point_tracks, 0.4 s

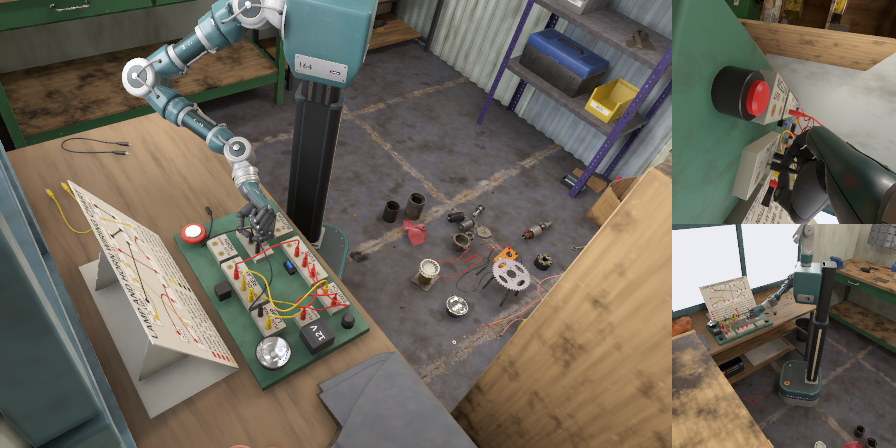R -210 41 1205, -35 91 -21, 94 33 -12, 0, tips 17 36 105, 19 56 107, 7 45 63, -10 43 56, -22 42 51. Base. Camera 1791, 14 -66 -74
0: (267.2, 195.5, 1.230)
1: (244.9, 238.7, 1.207)
2: (252.4, 241.5, 1.204)
3: (0.017, 0.036, 0.105)
4: (0.019, 0.056, 0.107)
5: (0.007, 0.045, 0.063)
6: (-0.010, 0.043, 0.056)
7: (-0.022, 0.042, 0.051)
base: (0.000, 0.000, 0.000)

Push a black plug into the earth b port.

0: (267.0, 196.5, 1.233)
1: (244.6, 239.7, 1.210)
2: (252.1, 242.5, 1.208)
3: (0.020, 0.050, 0.098)
4: (0.022, 0.041, 0.099)
5: (0.007, 0.044, 0.063)
7: (-0.021, 0.042, 0.051)
